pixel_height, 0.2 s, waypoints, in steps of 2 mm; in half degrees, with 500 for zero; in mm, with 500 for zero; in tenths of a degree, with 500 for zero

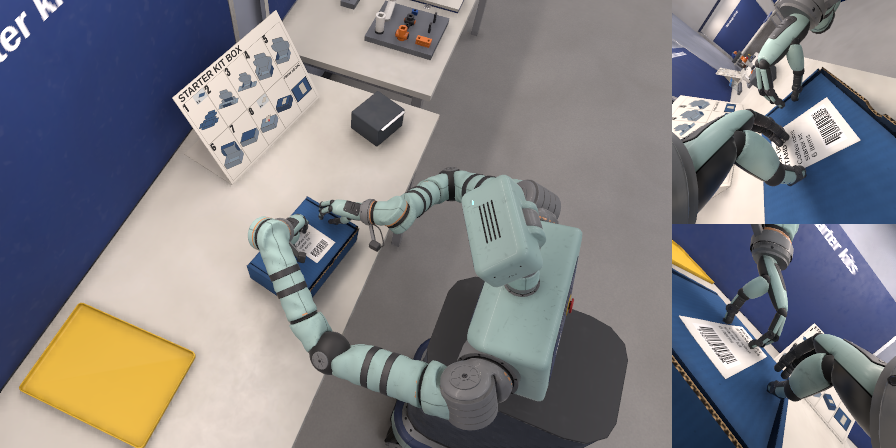R -18 1243 759, -50 85 19, -79 -53 29, 14, tips 12 26 105, 18 53 105, 3 53 105. L -92 1249 702, 1 100 3, -38 3 -92, 41, tips 13 -14 104, 17 -67 105, 4 -67 105. Base. Camera 2137, 0 86 51, 100 0 0

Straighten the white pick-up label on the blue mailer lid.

R325217449500500500529t506476499i500510500m500511500 L296237446500499501524t497519499i500492500m499489500 B500501500
